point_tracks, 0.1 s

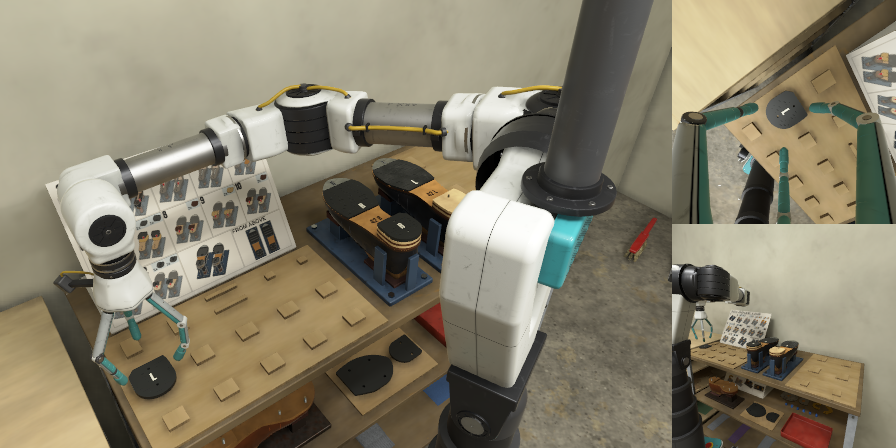R -314 217 916, 0 78 63, 47 -55 69, 88, tips 0 -51 199, 44 25 199, -44 25 199. Base. Camera 823, 0 -78 -62
0: (127.9, 304.7, 0.840)
1: (120.6, 379.3, 0.878)
2: (166.9, 332.0, 0.953)
3: (0.000, -0.051, 0.199)
4: (0.044, 0.025, 0.199)
5: (-0.044, 0.025, 0.199)
base: (0.000, 0.000, 0.000)

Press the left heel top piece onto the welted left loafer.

0: (128.3, 304.2, 0.841)
1: (121.0, 378.8, 0.879)
2: (167.3, 331.5, 0.954)
